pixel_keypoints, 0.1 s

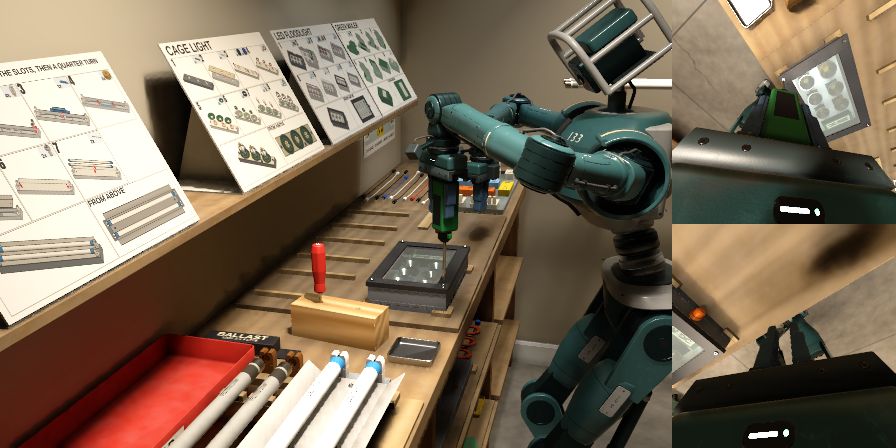R 381 -49 2003, 2 96 28, 63 -23 74, 17. L 218 -30 1567, 2 96 28, -44 -25 86, 42. Base. Camera 675, -2 -96 -29

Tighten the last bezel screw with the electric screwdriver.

R644405500639473500645469500 L604397502597477499610486504
